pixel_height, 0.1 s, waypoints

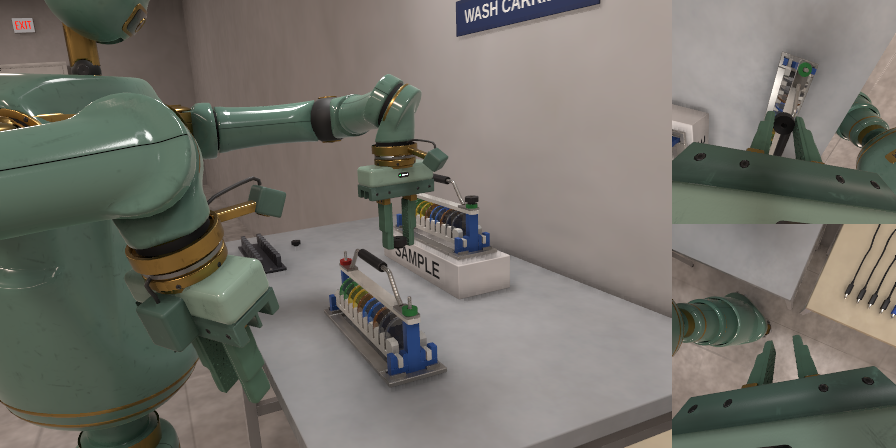R -101 231 399, 17 95 25, 83 0 -56, 26. L 82 231 793, -1 100 0, -91 -1 -41, 27. Base. Camera 434, -2 24 97, 100 8 0

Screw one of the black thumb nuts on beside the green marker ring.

R240378202500499500500 L406263181499499499494
